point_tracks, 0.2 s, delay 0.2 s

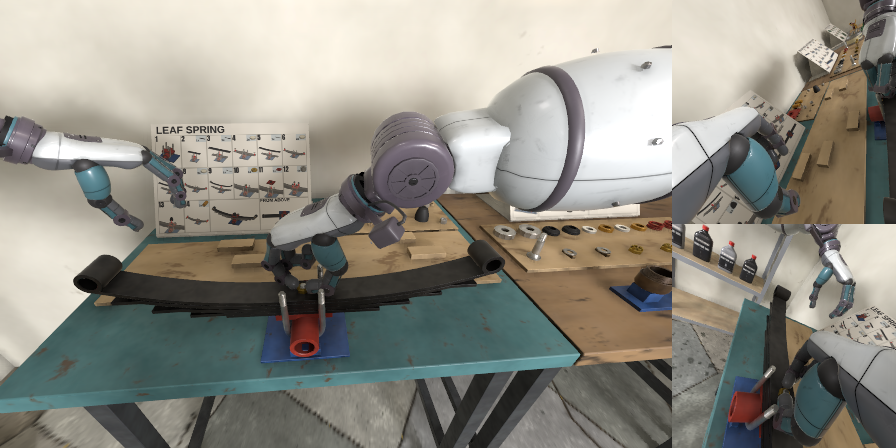R -53 101 413, -7 85 53, -95 -22 23, 3, tips 24 41 134, 27 73 137, 9 56 79. L -335 -27 481, 19 73 66, -69 57 -45, 57, tips 21 -19 153, 30 -97 155, 6 -96 155. Base. Head -4 31. Camera 395, 0 -86 -52
0: (302.1, 222.5, 0.349)
1: (308.4, 288.3, 0.410)
2: (295.4, 284.3, 0.415)
3: (0.024, 0.041, 0.134)
4: (0.027, 0.073, 0.137)
5: (0.009, 0.056, 0.079)
10: (105.4, 149.1, 0.403)
11: (133.5, 220.2, 0.464)
12: (174.9, 197.4, 0.499)
13: (0.021, -0.019, 0.153)
14: (0.030, -0.097, 0.155)
15: (0.006, -0.096, 0.155)
base: (0.000, 0.000, 0.000)
head: (-0.070, 0.542)

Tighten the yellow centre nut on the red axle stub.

0: (302.9, 223.3, 0.349)
1: (310.0, 289.1, 0.410)
2: (295.1, 284.5, 0.416)
3: (0.024, 0.039, 0.134)
4: (0.027, 0.075, 0.137)
10: (105.6, 149.0, 0.403)
11: (133.8, 220.1, 0.464)
12: (174.9, 197.5, 0.499)
